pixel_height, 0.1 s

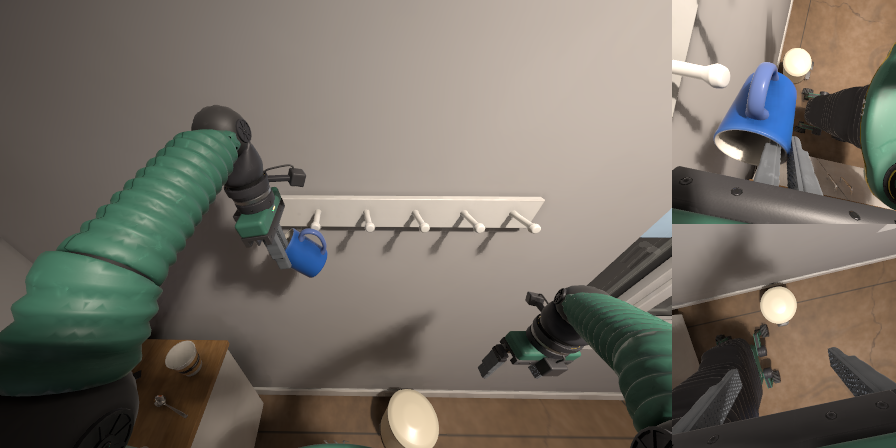R 407 592 203, 0 100 0, 100 0 0, 110. L -108 348 327, 19 98 2, -2 3 -100, 10. Base. Head 0 38. Camera 931, 0 61 79, 100 0 0

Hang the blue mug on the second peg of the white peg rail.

R509370339500500500500 L287253582500499498490 B500500500 E500500
